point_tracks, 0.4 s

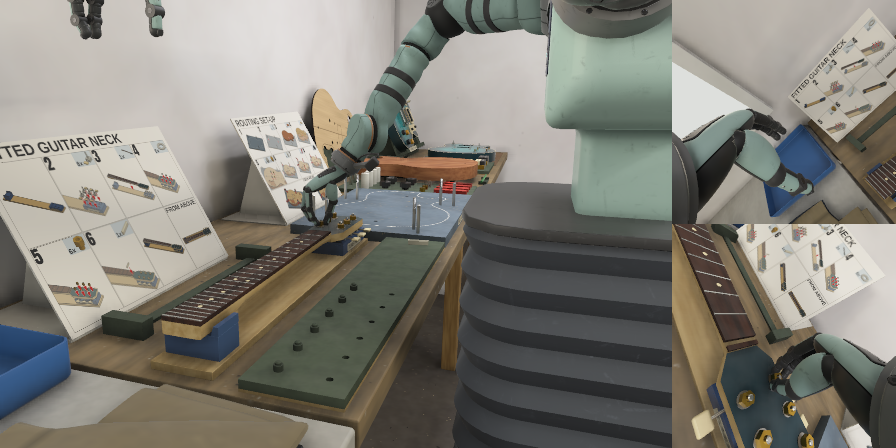R -32 -8 1165, 0 97 24, -100 2 -9, 5, tips 11 29 105, 20 46 105, 5 47 105. L -226 -209 599, 0 97 24, 94 8 -32, 70, tips 12 2 105, 18 -80 105, 3 -81 105. Base. Camera 329, 0 -97 -24
0: (319.0, 161.2, 1.137)
1: (325.4, 219.1, 1.167)
2: (313.1, 219.4, 1.164)
3: (0.011, 0.029, 0.105)
4: (0.020, 0.046, 0.105)
5: (0.005, 0.047, 0.105)
10: (111.6, -99.6, 0.570)
11: (157.5, 24.5, 0.584)
12: (88.0, 27.0, 0.613)
13: (0.012, 0.002, 0.105)
14: (0.018, -0.080, 0.105)
15: (0.003, -0.081, 0.105)
base: (0.000, 0.000, 0.000)

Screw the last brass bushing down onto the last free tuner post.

0: (319.0, 161.9, 1.138)
1: (322.7, 220.6, 1.160)
2: (315.6, 219.1, 1.172)
3: (0.013, 0.040, 0.101)
4: (0.018, 0.042, 0.103)
5: (0.005, 0.044, 0.104)
10: (110.2, -99.2, 0.569)
11: (156.2, 24.9, 0.584)
12: (86.8, 27.4, 0.613)
14: (0.017, -0.080, 0.105)
